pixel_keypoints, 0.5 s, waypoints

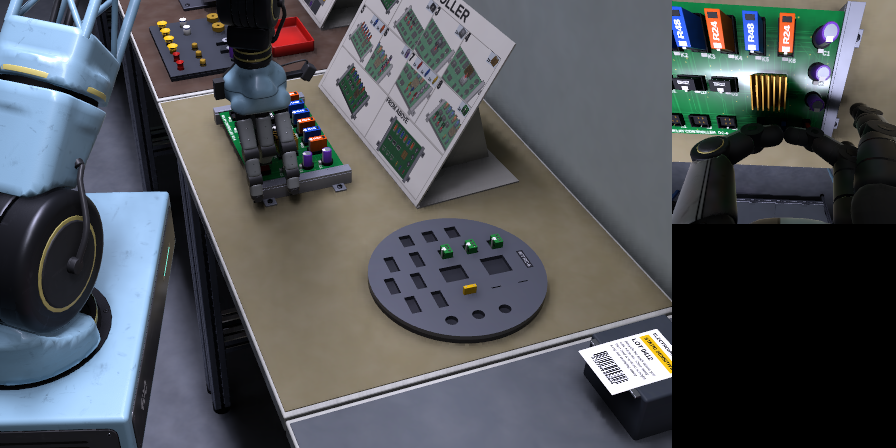R -129 -116 1564, 0 78 62, 33 59 -74, 0, tips 0 -13 157, 30 95 177, 0 10 159, -30 95 177. Camera 919, 0 -79 -62

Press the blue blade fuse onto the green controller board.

R419292495420381496424392494t500499500i500510495m500501500r500510495
